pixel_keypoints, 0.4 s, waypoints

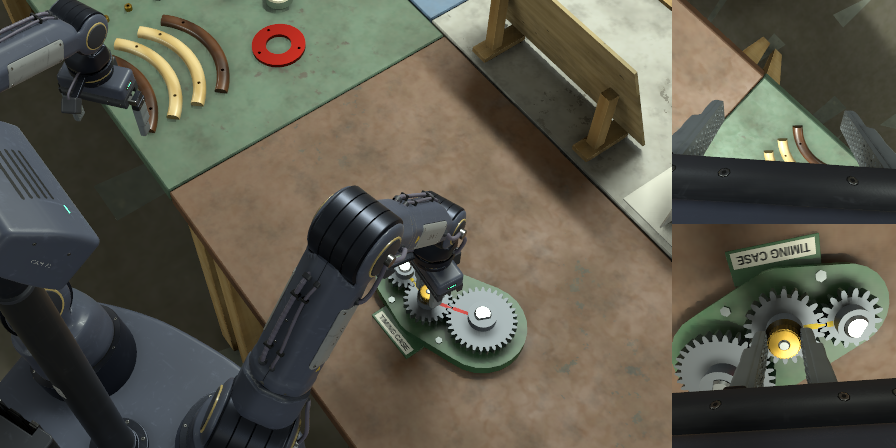R 154 112 1672, 3 53 85, -49 -73 47, 30. L -371 -172 1666, 4 52 85, -96 -23 18, 108. Camera 1569, -4 -52 -85

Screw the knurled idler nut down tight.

R595545500598614501584583500 L259273500241331500311355500
